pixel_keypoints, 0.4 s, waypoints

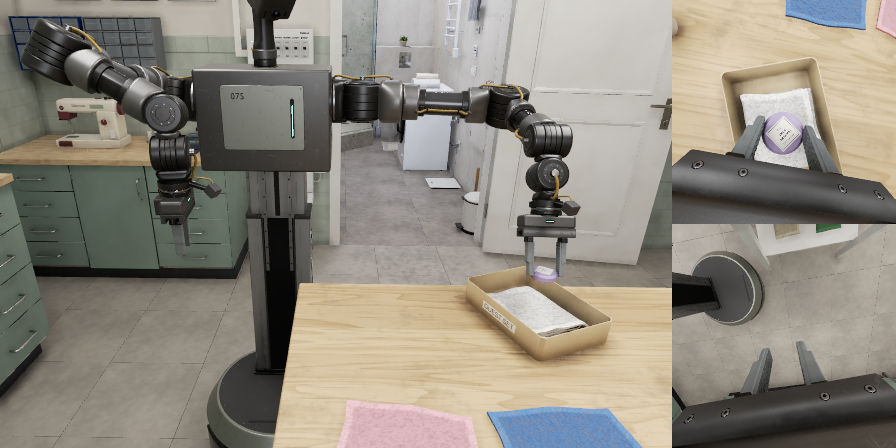R -338 46 1059, 0 92 39, 6 39 -92, 35. L 457 102 1048, -3 100 -3, -100 -3 5, 52. Camera 632, 1 -92 -39

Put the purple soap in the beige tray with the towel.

R341453500 L701506516686586515715587516
